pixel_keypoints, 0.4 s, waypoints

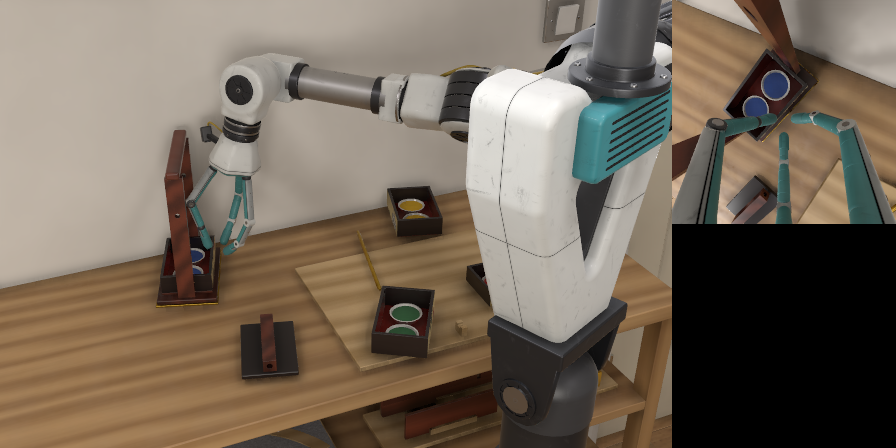R -198 32 1571, -21 86 45, 94 6 33, 25, tips 0 -19 200, 16 10 200, -16 9 200. Base. Camera 878, -1 -87 -50

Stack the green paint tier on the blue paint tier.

R466425448438519453468525450t500500500i500500500m500499500 B500500500
